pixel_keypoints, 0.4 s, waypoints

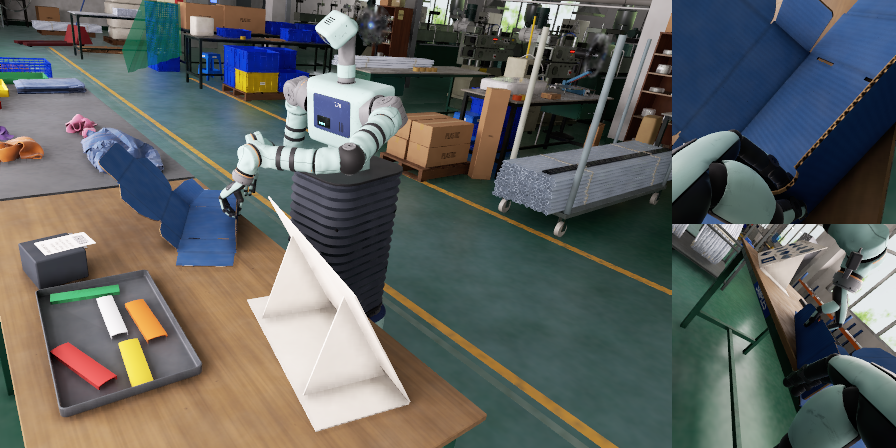R -313 -119 1802, -10 98 17, -1 17 -99, 81, tips 14 -8 104, 18 88 105, 4 89 105. L -316 -33 1532, 15 89 43, 98 -20 7, 0, tips 13 -30 104, 17 -39 103, 3 -40 104. Base. Camera 1462, 10 -91 -40

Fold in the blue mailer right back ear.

R409382484411431476408433494t499520501i500479501m500480500 L389434502402485502396487502t505465479i498519487m502510494 B500500500
